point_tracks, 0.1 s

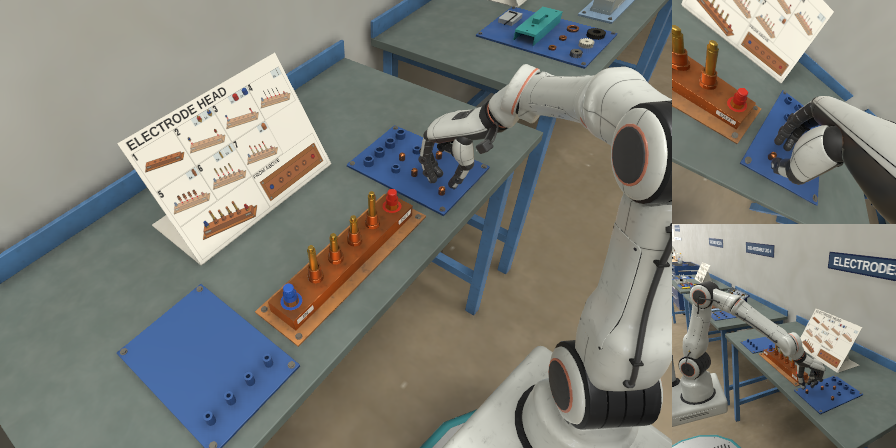R 246 -107 1127, 6 67 74, -75 -45 48, 23, tips 21 44 177, 34 88 178, 9 88 178, -14 57 94, -30 55 84. Base. Camera 826, -7 -68 -73
0: (448.9, 133.3, 1.039)
1: (451.6, 179.9, 1.117)
2: (435.2, 172.1, 1.137)
3: (0.021, 0.044, 0.177)
4: (0.034, 0.088, 0.178)
5: (0.009, 0.088, 0.178)
6: (-0.014, 0.057, 0.094)
7: (-0.030, 0.055, 0.084)
base: (0.000, 0.000, 0.000)

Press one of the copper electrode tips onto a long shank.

0: (448.4, 135.1, 1.042)
1: (451.4, 181.2, 1.120)
2: (435.1, 173.5, 1.141)
4: (0.034, 0.089, 0.177)
7: (-0.030, 0.056, 0.084)
